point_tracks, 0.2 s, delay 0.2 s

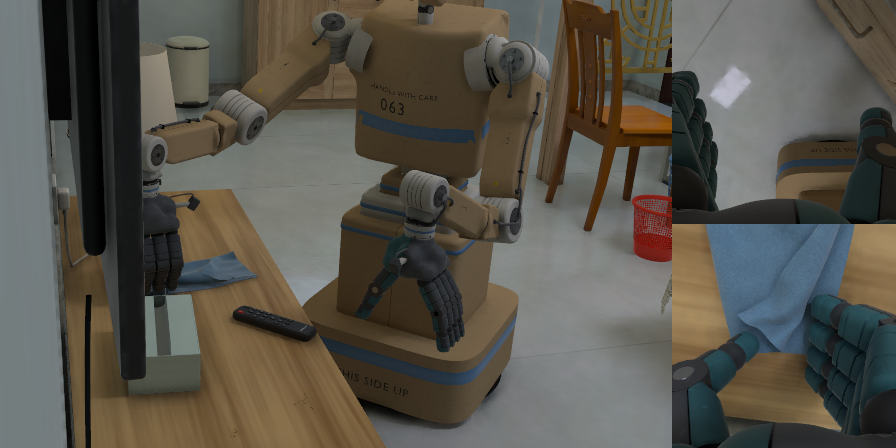R -393 104 1834, -6 93 37, 46 35 -81, 51, tips 0 -40 180, 43 37 183, 14 37 183, -14 37 183, -43 37 183. L 142 191 1759, -9 95 30, -89 -22 41, 156, tips 0 97 180, 43 -93 183, 14 -93 183, -14 -93 183, -43 -93 183. Camera 1268, 6 -93 -36
0: (143.7, 219.6, 1.790)
1: (140.2, 266.7, 1.864)
2: (150.0, 280.5, 1.805)
3: (0.000, -0.040, 0.180)
4: (0.043, 0.037, 0.183)
5: (0.014, 0.037, 0.183)
6: (-0.014, 0.037, 0.183)
7: (-0.043, 0.037, 0.183)
10: (414.1, 262.5, 1.724)
11: (366.7, 307.8, 1.796)
12: (448.5, 331.1, 1.723)
13: (0.000, 0.097, 0.180)
14: (0.043, -0.093, 0.183)
15: (0.014, -0.093, 0.183)
16: (-0.014, -0.093, 0.183)
17: (-0.043, -0.093, 0.183)

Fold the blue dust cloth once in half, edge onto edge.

0: (142.9, 219.6, 1.797)
1: (137.8, 264.2, 1.880)
2: (151.1, 282.8, 1.802)
3: (0.000, -0.055, 0.180)
4: (0.043, 0.047, 0.183)
5: (0.014, 0.050, 0.183)
6: (-0.014, 0.052, 0.183)
7: (-0.043, 0.047, 0.183)
10: (413.9, 262.5, 1.724)
11: (366.6, 307.8, 1.796)
12: (448.3, 331.0, 1.723)
